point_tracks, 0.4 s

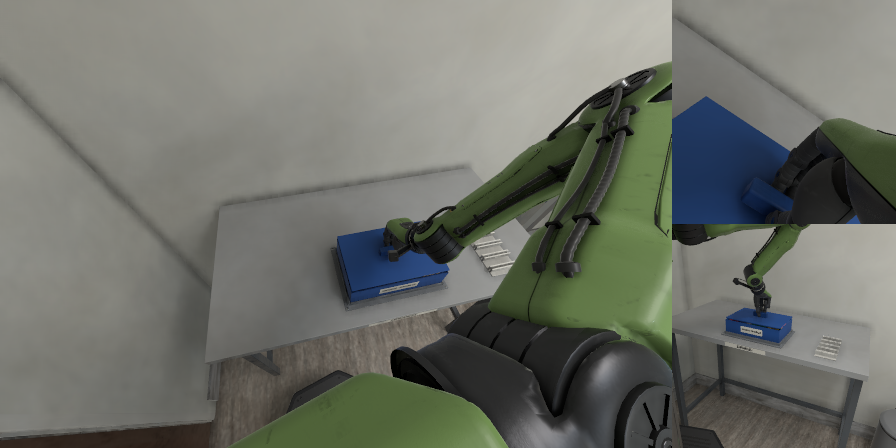R 154 67 667, -1 60 80, -19 -79 58, 12, tips 15 32 124, 23 58 126, 7 59 125, -10 43 56. Base. Head -25 52. Camera 671, 0 -61 -79
0: (400.9, 221.0, 0.571)
1: (392.7, 252.3, 0.658)
2: (388.9, 242.4, 0.676)
3: (0.015, 0.032, 0.124)
4: (0.023, 0.058, 0.126)
5: (0.007, 0.059, 0.125)
6: (-0.010, 0.043, 0.056)
base: (0.000, 0.000, 0.000)
head: (-0.438, 0.909)

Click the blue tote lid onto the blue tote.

0: (400.0, 222.8, 0.576)
1: (391.3, 251.6, 0.667)
2: (389.0, 245.5, 0.678)
3: (0.016, 0.041, 0.122)
4: (0.023, 0.053, 0.124)
5: (0.006, 0.058, 0.124)
